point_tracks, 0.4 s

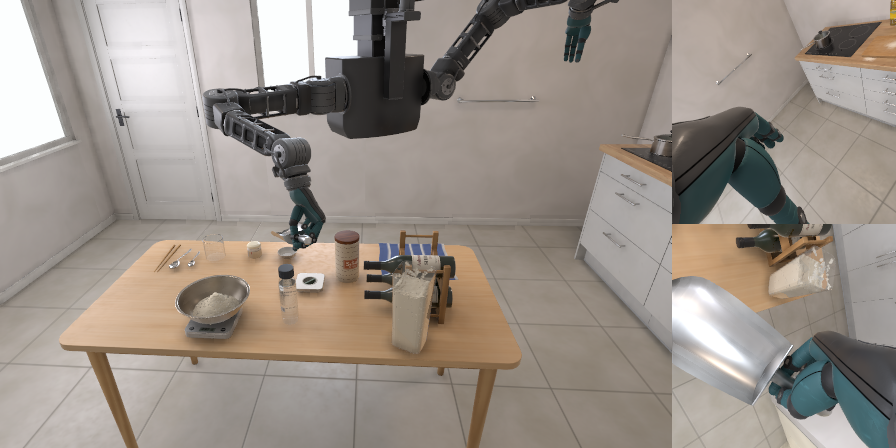R -98 51 949, -37 91 -18, 83 41 38, 0, tips 17 50 120, 27 53 125, 5 45 120, -10 43 56. L 788 -543 1276, 4 92 38, -44 36 -82, 96, tips 15 12 123, 21 -106 124, 4 -106 125, -13 -107 122. Base. Camera 889, -2 -90 -44
0: (313.5, 199.6, 0.970)
1: (291.3, 242.5, 0.945)
2: (298.4, 245.6, 0.953)
3: (0.017, 0.050, 0.120)
4: (0.027, 0.053, 0.125)
5: (0.005, 0.045, 0.120)
6: (-0.010, 0.043, 0.056)
10: (583.0, 16.0, 1.230)
11: (576.9, 57.5, 1.228)
12: (574.4, 57.1, 1.324)
13: (0.015, 0.012, 0.123)
14: (0.021, -0.106, 0.124)
15: (0.004, -0.106, 0.125)
16: (-0.013, -0.107, 0.122)
base: (0.000, 0.000, 0.000)

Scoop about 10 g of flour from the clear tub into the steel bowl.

0: (313.5, 199.4, 0.970)
1: (291.4, 242.3, 0.945)
2: (298.6, 245.5, 0.953)
3: (0.021, 0.071, 0.108)
4: (0.020, 0.035, 0.117)
5: (0.005, 0.041, 0.118)
10: (583.1, 15.9, 1.230)
11: (577.0, 57.4, 1.228)
12: (574.5, 57.0, 1.323)
base: (-0.027, 0.015, 0.160)
